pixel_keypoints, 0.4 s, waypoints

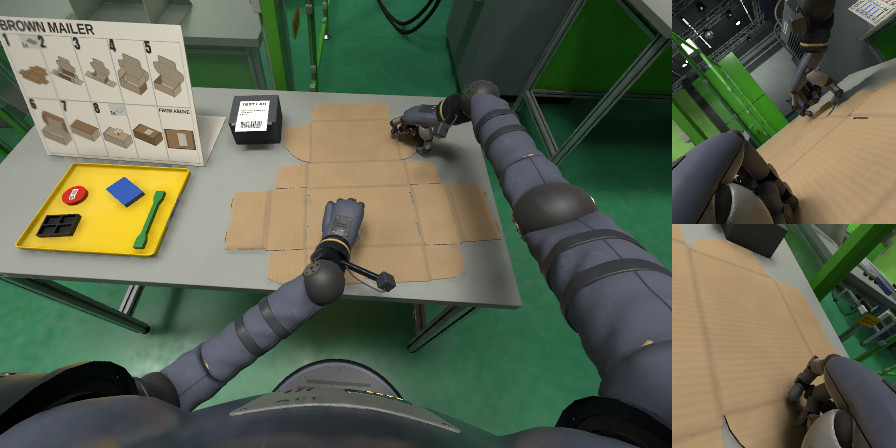R 190 -213 800, -6 47 88, -74 -61 28, 35, tips 15 13 111, 15 81 112, 6 43 74, -10 40 66, -21 39 60. L 44 -13 670, 15 -5 99, -21 98 8, 0, tips 21 -44 81, 17 -47 124, 6 -44 74, -10 -40 66, -22 -39 59. Camera 1374, 0 -53 -85

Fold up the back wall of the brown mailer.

R583322494576384496562370494t501502499i500500500m500499500r500500500l500500500 L513494512517499510518486510t501499500i501507497m500500500r500500500l500500501
